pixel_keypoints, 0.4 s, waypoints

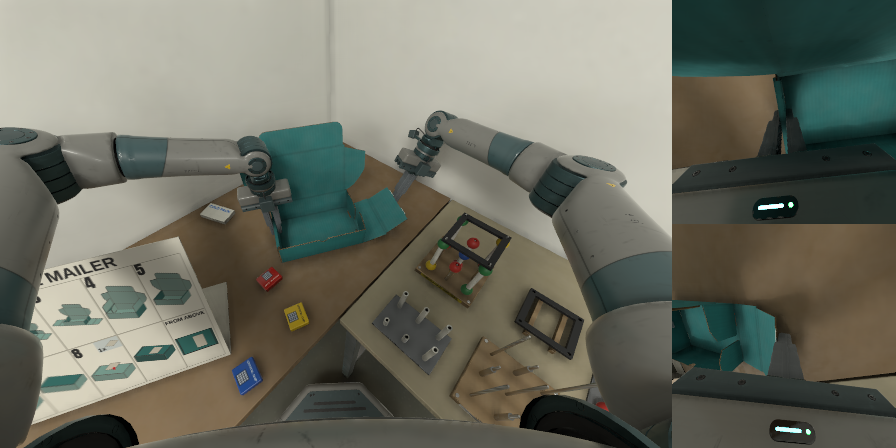R 197 -85 824, -37 71 60, 91 16 37, 0. L -183 15 741, 1 64 77, 96 -22 18, 9. Base. Head -2 50. Camera 625, 0 -64 -77

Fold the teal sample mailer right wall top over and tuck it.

R576406457547448451558453465 L433463502443504500437506502
